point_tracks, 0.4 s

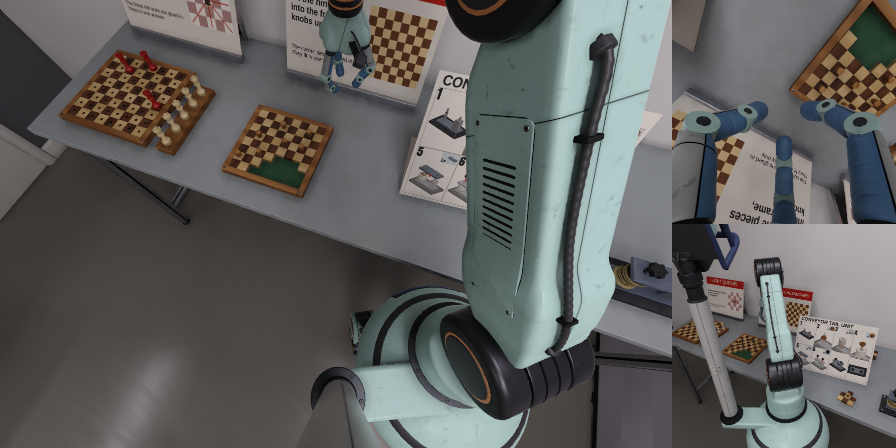R 17 -315 629, 1 36 93, -97 -23 10, 37, tips 0 -26 146, 23 13 147, -23 13 146. Base. Head -5 69. Camera 695, 0 -36 -93
0: (344.0, 23.2, 0.517)
1: (355.6, 80.8, 0.627)
2: (330.3, 76.2, 0.632)
3: (0.000, -0.026, 0.146)
4: (0.023, 0.013, 0.147)
5: (-0.023, 0.013, 0.146)
base: (0.000, 0.000, 0.000)
head: (-0.089, 1.200)

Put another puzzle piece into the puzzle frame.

0: (388.7, -22.6, 0.446)
1: (393.2, 51.2, 0.555)
2: (364.3, 47.1, 0.560)
base: (0.000, 0.000, -0.001)
